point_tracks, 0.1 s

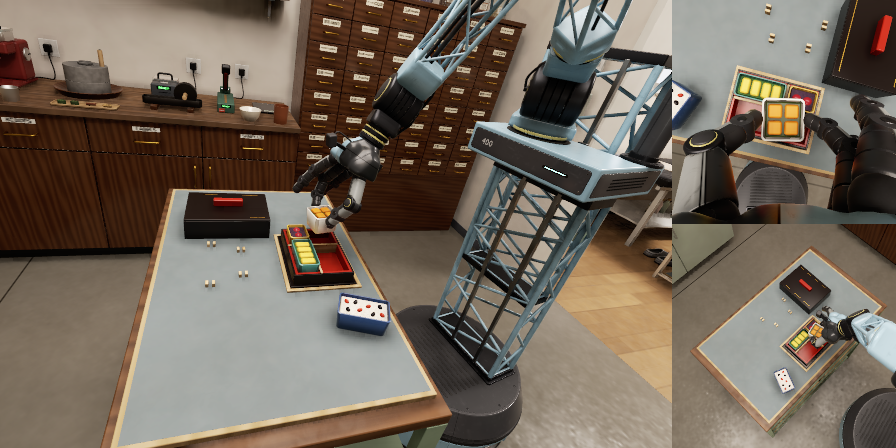R -25 -33 792, -55 80 23, -45 -52 73, 53, tips 0 -40 176, 30 95 176, 0 36 178, -30 105 172. Camera 497, 16 -86 -49
0: (354.3, 163.7, 0.765)
1: (331.4, 216.4, 0.766)
2: (317.4, 200.6, 0.819)
3: (0.000, -0.040, 0.176)
4: (0.030, 0.095, 0.176)
5: (0.000, 0.036, 0.178)
6: (-0.030, 0.105, 0.172)

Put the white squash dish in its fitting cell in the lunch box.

0: (356.8, 165.1, 0.782)
1: (330.0, 213.5, 0.792)
2: (322.3, 201.0, 0.838)
3: (0.000, -0.031, 0.174)
4: (0.030, 0.094, 0.176)
5: (0.000, 0.021, 0.174)
6: (-0.030, 0.108, 0.170)
